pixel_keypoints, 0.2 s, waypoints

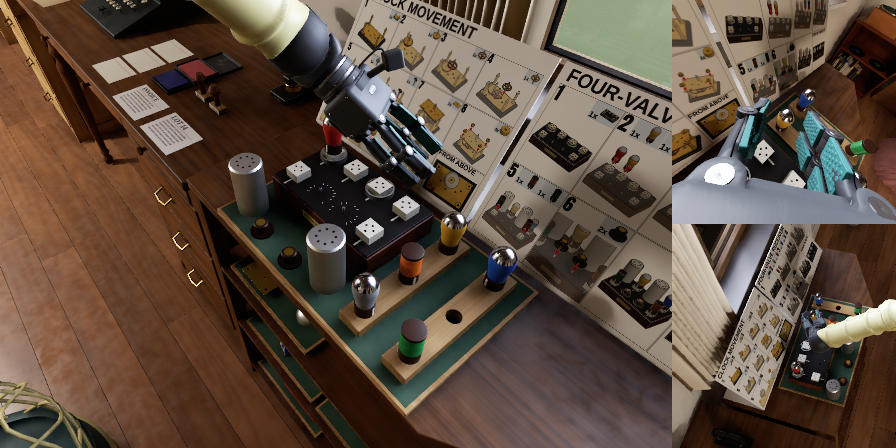R 117 -92 653, 73 62 28, -33 69 -65, 46. Camera 596, -1 -68 -73

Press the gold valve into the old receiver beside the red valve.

R526337519590404511578445513
